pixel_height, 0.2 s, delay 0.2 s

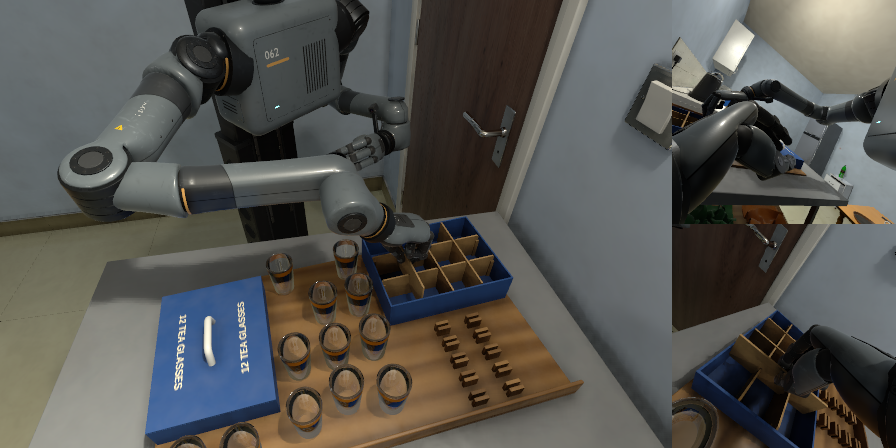R 107 536 484, 8 100 5, 93 -9 35, 0, tips 18 41 123, 24 54 125, 6 53 123, -14 43 56. L -22 478 753, -93 15 -33, -23 47 85, 15, tips 17 -31 123, 25 -63 124, 6 -63 124, -14 -63 121. Camera 627, -3 68 73, 100 5 0

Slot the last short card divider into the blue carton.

R403264066500500500500t507534481i498480491m500485491r500500500 L335156149500500500501t500501500i500500500m500500500r499500500
